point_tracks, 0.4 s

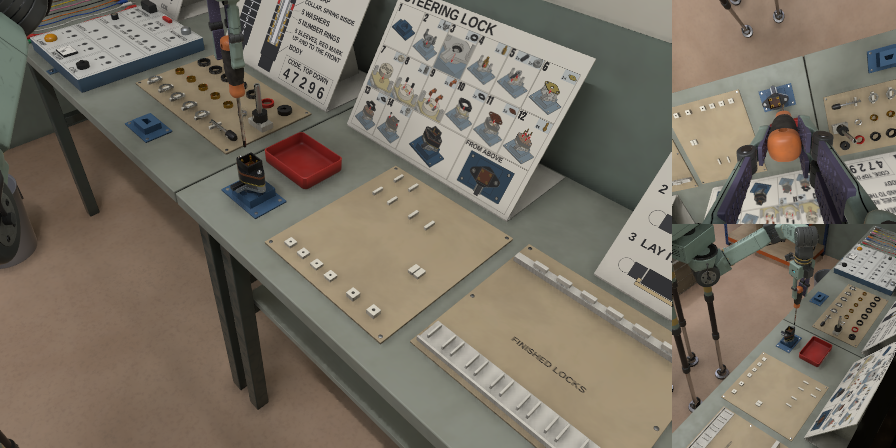R -164 -274 898, 0 75 66, -45 -59 67, 32. Base. Camera 682, 0 -73 -68
0: (221.5, -29.0, 0.819)
1: (236.9, 56.6, 0.881)
2: (226.1, 44.0, 0.915)
base: (0.000, 0.000, 0.000)

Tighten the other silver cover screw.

0: (277.6, -24.4, 0.874)
1: (294.8, 54.7, 0.932)
2: (272.5, 52.3, 0.947)
